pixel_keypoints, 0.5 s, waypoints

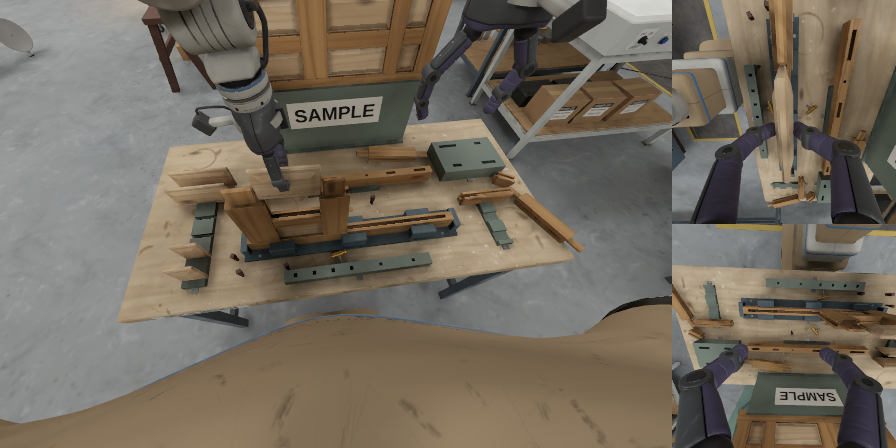R 173 -165 315, -1 46 89, -99 11 -6, 84, tips 0 -50 146, 0 50 147. L -93 -87 410, 9 47 88, -13 -87 48, 13, tips 0 16 145, 0 -14 146. Base. Camera 609, 0 -48 -88

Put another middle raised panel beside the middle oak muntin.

R684149500655319500585328500t500500500i500500500 L425350527450426513450439528t500475487i500536478 B500500500
